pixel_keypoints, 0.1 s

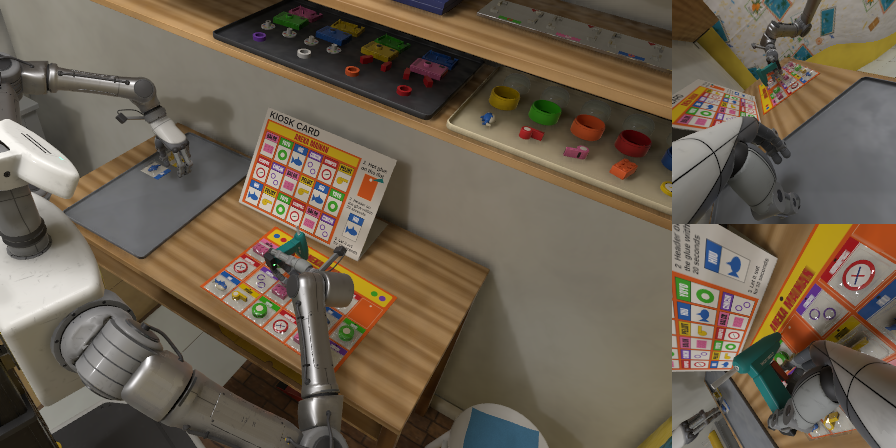R -145 83 1316, -79 -48 37, 13 46 88, 46, tips 14 22 137, 29 107 137, 9 62 127, -14 63 126. L -484 -169 1565, -8 73 68, -84 -42 35, 50, tips 13 -18 134, 26 -83 135, 7 -84 136, -11 -43 71. Base. Camera 1063, 9 -73 -68

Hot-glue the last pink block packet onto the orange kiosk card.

R479585500440542505444554495t508542487i499501499m497486492r502485493 L322350519318393519337408518t500500500i500500500m500500500r500500500
